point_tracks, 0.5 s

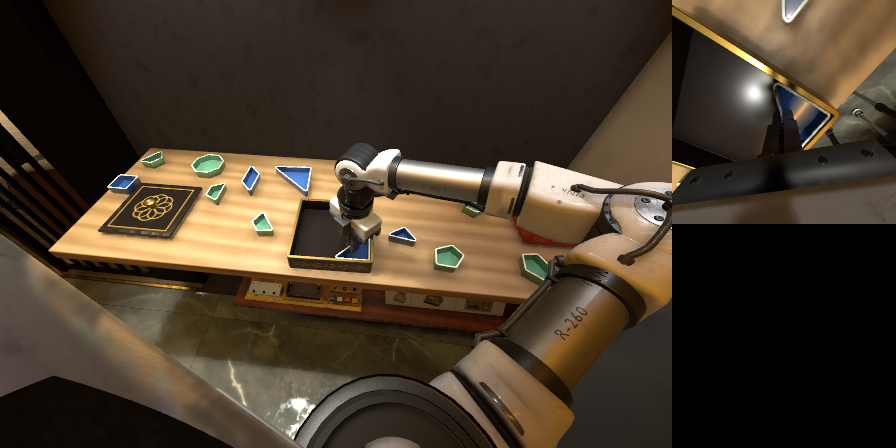R 39 50 648, 0 67 74, 64 57 -51, 2. Base. Head 28 48. Camera 555, 0 -67 -74
0: (354.2, 208.0, 0.559)
1: (348.5, 241.3, 0.654)
2: (354.9, 247.2, 0.642)
base: (0.000, 0.000, 0.000)
head: (0.491, 0.839)

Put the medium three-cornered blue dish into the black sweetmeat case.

0: (354.1, 210.8, 0.564)
1: (346.5, 241.7, 0.663)
2: (356.9, 251.2, 0.644)
